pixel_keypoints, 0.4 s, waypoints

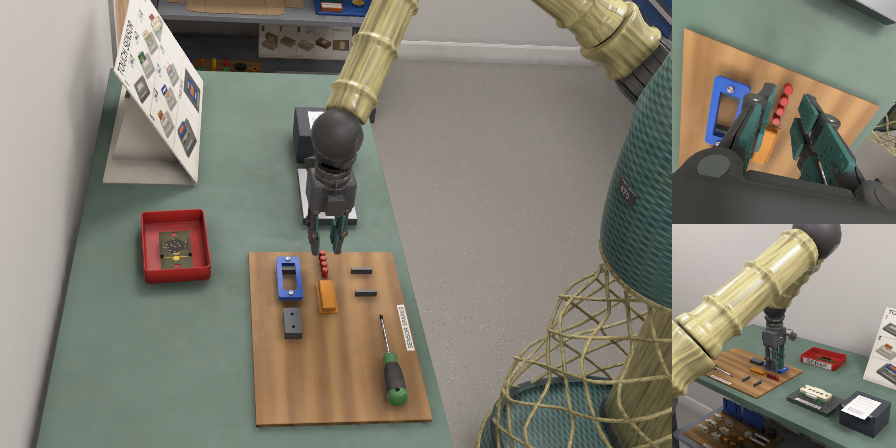R -20 28 1535, -9 76 64, 98 -4 20, 28. Base. Camera 1066, 10 -77 -63

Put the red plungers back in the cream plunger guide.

R493454500474531501501531499 B500500500
